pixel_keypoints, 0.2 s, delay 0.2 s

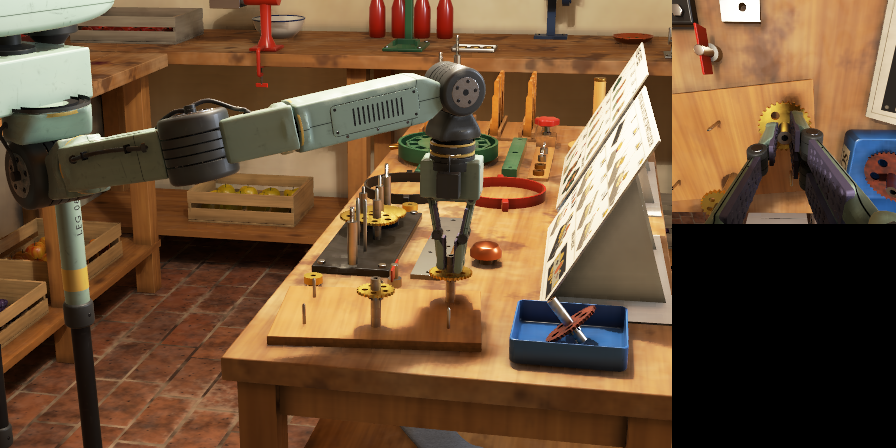R 165 47 1618, 1 96 29, 97 5 -22, 12. Base. Camera 603, -1 -96 -29

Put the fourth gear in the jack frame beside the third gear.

R614394494606514494620515495 B500500500
